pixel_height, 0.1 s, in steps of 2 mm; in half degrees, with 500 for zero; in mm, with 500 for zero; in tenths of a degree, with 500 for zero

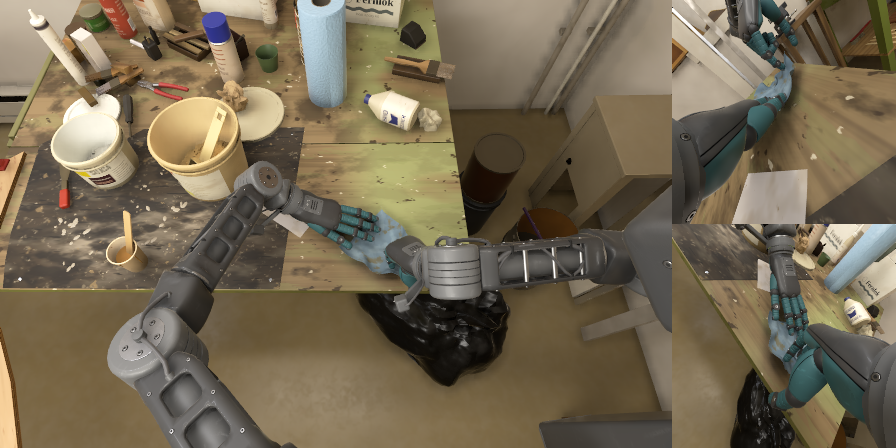R 101 746 261, 5 99 -13, -42 14 90, 36, tips 15 12 124, 15 83 125, 6 44 74, -10 40 66. L -40 817 396, 17 98 7, -97 16 19, 30, tips 56 -104 74, 28 -144 96, 4 -155 100, -18 -148 93. Base. Camera 1587, -3 89 46, 100 4 0

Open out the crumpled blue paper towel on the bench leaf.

R402276427500500500499t500500500i500500500m500500499r500499500 L329240381500482505485t500500500i497510510m503504505r501502504 B500500500
